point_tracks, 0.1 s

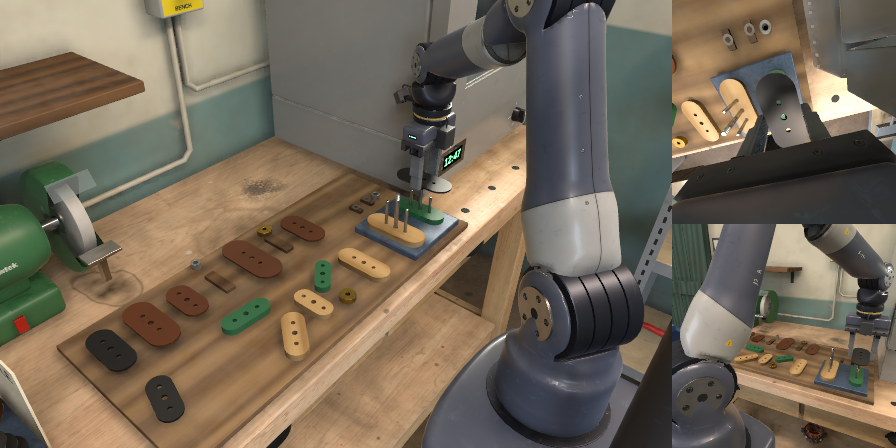R 170 -90 1068, 0 82 58, 64 -44 63, 49. Base. Camera 1536, 0 -82 -58
0: (429.4, 118.4, 0.998)
1: (413.5, 183.2, 1.046)
2: (433.0, 169.2, 1.089)
base: (0.000, 0.000, 0.000)

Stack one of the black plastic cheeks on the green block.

0: (428.4, 120.1, 1.001)
1: (414.0, 183.7, 1.051)
2: (430.7, 171.6, 1.089)
